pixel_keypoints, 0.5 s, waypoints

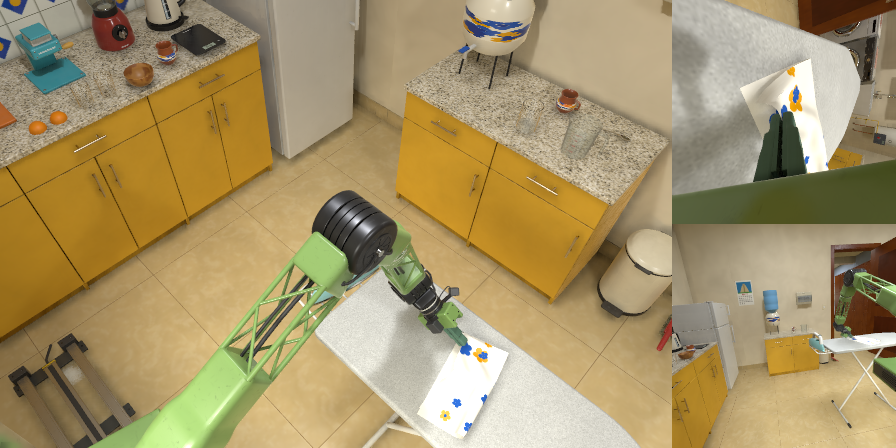R 355 332 1448, 66 73 21, 52 -24 -82, 2. Base. Camera 2231, 0 -64 -77

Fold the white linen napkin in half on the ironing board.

R598636510622680508626680513 B500500500
